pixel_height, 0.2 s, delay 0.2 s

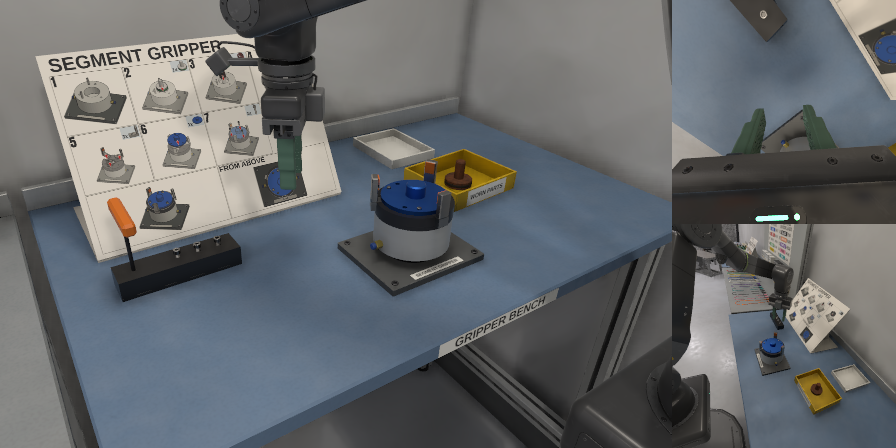R -57 317 671, 1 100 0, 9 0 100, 42. Base. Camera 459, 1 51 86, 100 -1 0

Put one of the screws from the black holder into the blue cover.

R226201099500444501500 B500500500
